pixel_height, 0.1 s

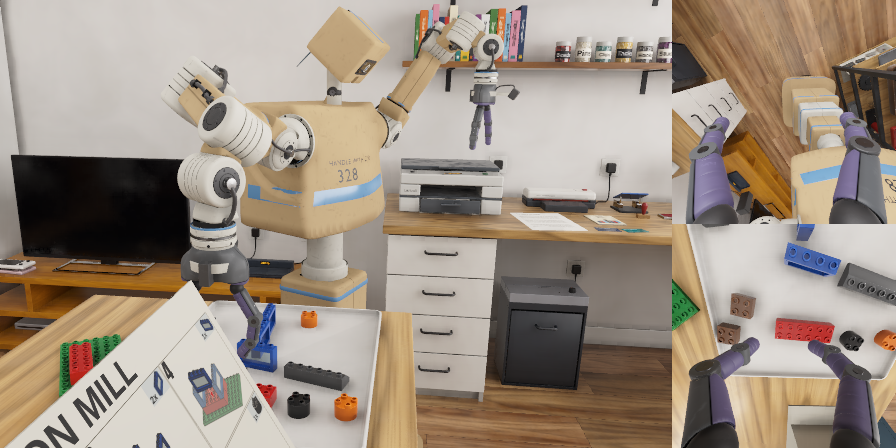R -161 351 704, -1 100 1, 99 1 -14, 57, tips 0 -37 146, 0 36 146. L 382 131 1448, 0 100 0, -50 0 -87, 126, tips 0 75 146, 0 -74 147. Base. Camera 437, 0 24 97, 100 -1 0

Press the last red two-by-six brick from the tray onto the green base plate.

R236353078499505499501t500500500i500501500 L480141306500500500500 B500500500
